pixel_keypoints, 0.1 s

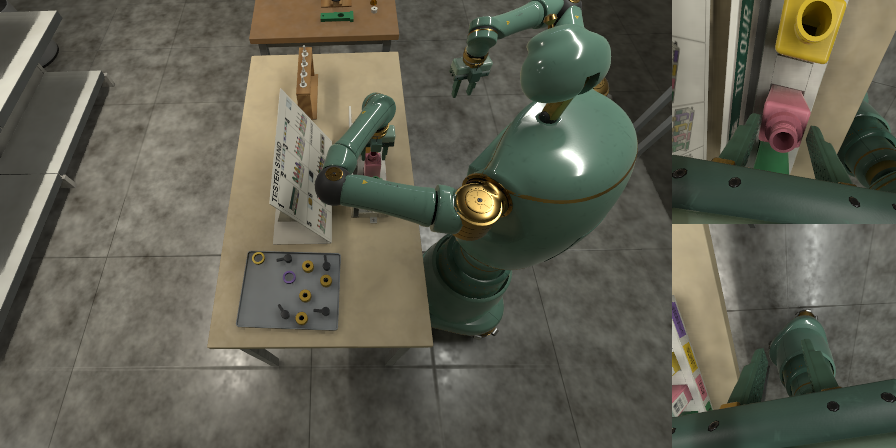R 415 -435 1182, 3 45 89, 98 -18 5, 40. L 121 -220 1162, 3 45 89, 100 -2 -2, 54. Base. Camera 1071, -3 -45 -89

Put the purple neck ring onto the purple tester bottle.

R635256500615304500633300500 L540356490 B500500500
